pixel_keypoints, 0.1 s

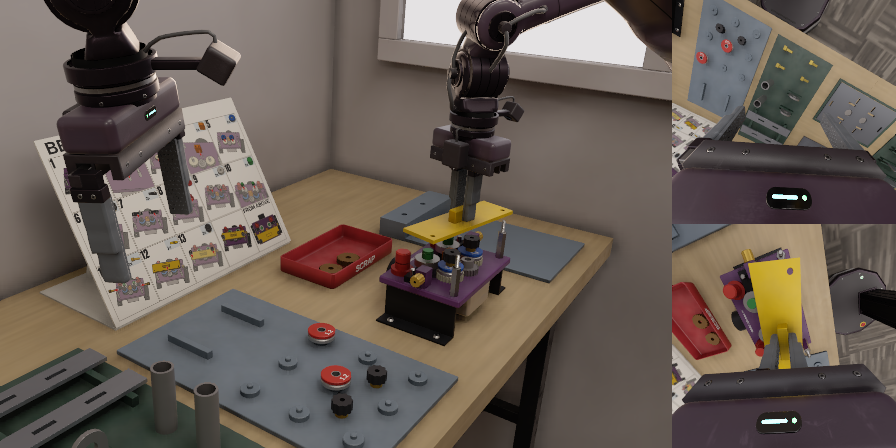R 193 -20 1051, -4 92 38, 67 31 -68, 13. L -161 6 597, 8 88 46, -23 46 -86, 110. Base. Camera 541, 3 -93 -38

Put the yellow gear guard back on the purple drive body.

R648371511633482504644487516 L283310500276569500345462500 B500500500
